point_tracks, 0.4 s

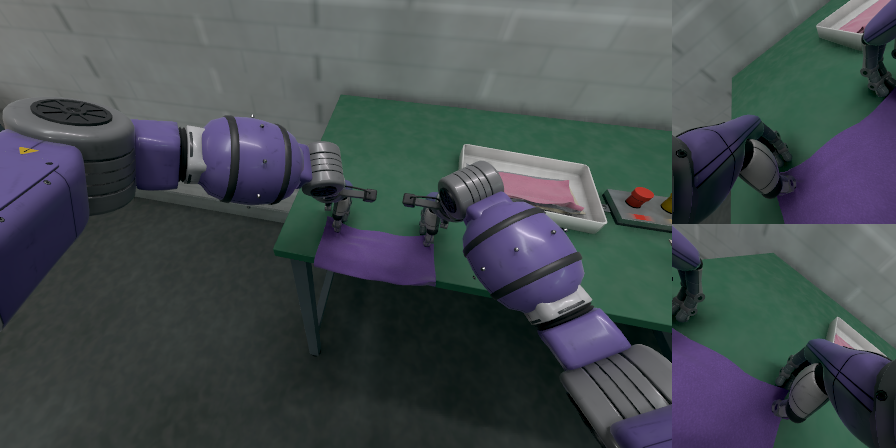R 196 24 655, -3 74 67, 21 -65 73, 20, tips 15 29 124, 24 64 126, 6 65 125, -10 40 66. L 8 -6 680, -3 74 67, -21 65 -73, 21, tips 15 -29 124, 24 -65 125, 6 -65 126, -10 -40 66. Base. Head 12 50. Camera 541, 0 -64 -77
0: (441.1, 188.6, 0.574)
1: (426.3, 240.6, 0.640)
2: (426.1, 227.8, 0.670)
3: (0.015, 0.029, 0.124)
4: (0.024, 0.064, 0.126)
5: (0.006, 0.065, 0.125)
6: (-0.010, 0.040, 0.066)
10: (340.8, 175.1, 0.599)
11: (336.6, 226.5, 0.665)
12: (340.3, 214.7, 0.694)
13: (0.015, -0.029, 0.124)
14: (0.024, -0.065, 0.125)
15: (0.006, -0.065, 0.126)
16: (-0.010, -0.040, 0.066)
base: (0.000, 0.000, 0.000)
head: (0.209, 0.874)

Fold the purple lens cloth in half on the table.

0: (441.5, 184.2, 0.580)
1: (426.8, 236.1, 0.646)
2: (426.6, 223.6, 0.676)
5: (0.006, 0.064, 0.125)
10: (341.7, 170.4, 0.606)
11: (337.4, 221.7, 0.672)
12: (341.1, 210.3, 0.702)
13: (0.015, -0.029, 0.125)
14: (0.024, -0.065, 0.126)
15: (0.006, -0.065, 0.125)
